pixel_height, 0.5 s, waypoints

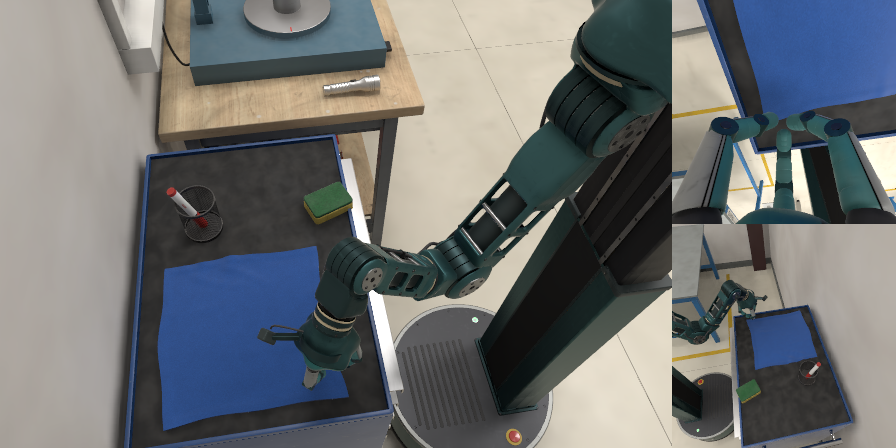R -15 847 299, -3 100 2, 51 0 86, 12, tips 0 -17 150, 11 6 149, -11 6 149. Camera 927, 0 82 57, 100 0 0

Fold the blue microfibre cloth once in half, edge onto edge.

R332372072498505496516t500495502i508505503m492505503
